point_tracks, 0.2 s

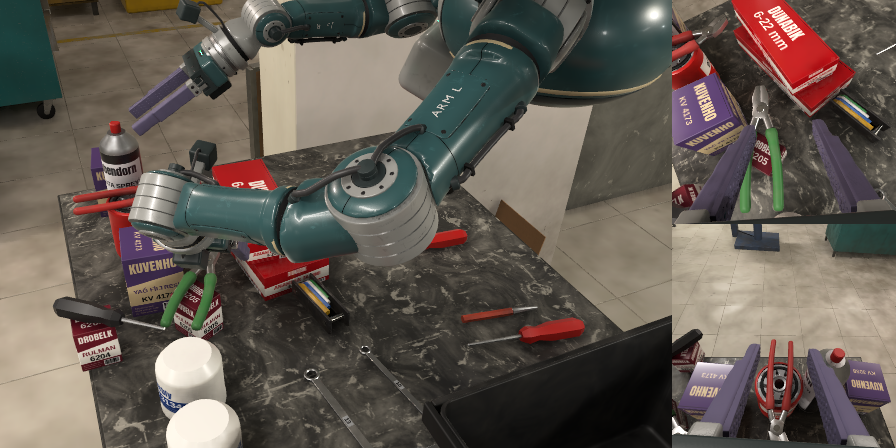R -282 -154 956, -81 59 9, -32 -55 77, 48. L -154 34 862, 5 23 97, 99 8 -7, 58. Camera 669, 2 -82 -57
0: (205.0, 66.0, 0.946)
1: (141.5, 126.6, 0.930)
2: (137.5, 106.7, 0.982)
10: (193.0, 229.2, 0.746)
11: (245.8, 251.8, 0.860)
12: (187.3, 246.8, 0.865)

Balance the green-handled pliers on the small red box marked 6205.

0: (205.0, 66.0, 0.945)
1: (141.4, 126.5, 0.930)
2: (137.4, 106.6, 0.982)
10: (219.3, 220.8, 0.734)
11: (278.4, 244.9, 0.848)
12: (202.2, 238.6, 0.855)
